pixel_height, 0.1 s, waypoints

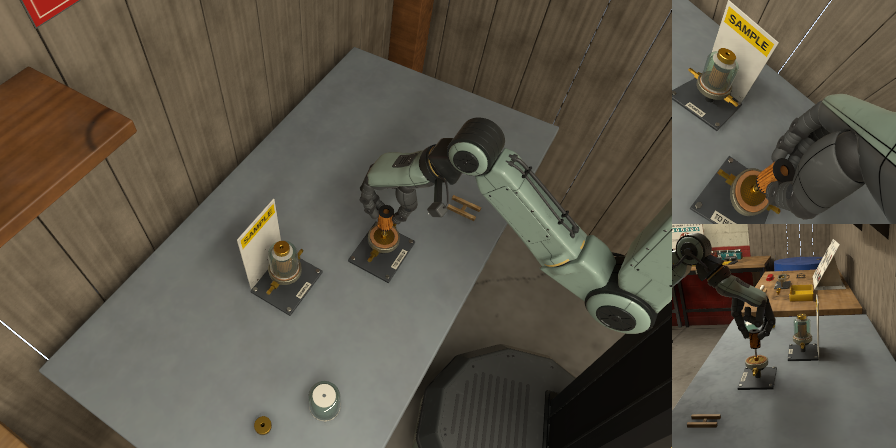R 97 827 604, 0 100 0, -86 0 50, 22, tips 19 36 149, 30 77 150, 8 76 150, -13 52 67. Camera 974, 0 82 57, 100 0 0

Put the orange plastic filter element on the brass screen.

R386214139500500500486t501509498i499493498m501497499r500500500
